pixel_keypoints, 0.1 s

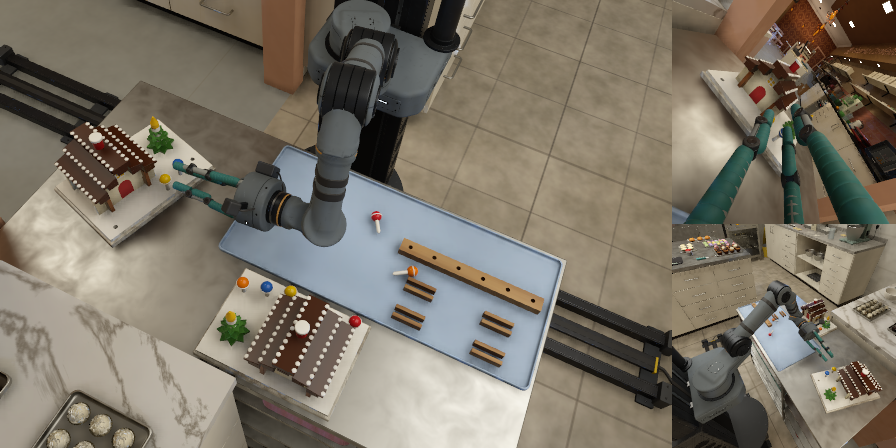R -293 -94 1087, -91 -32 28, -6 -56 -82, 32. Base. Camera 1008, 8 -52 -85

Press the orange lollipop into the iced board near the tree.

R406452496356438496350414502 B500500500
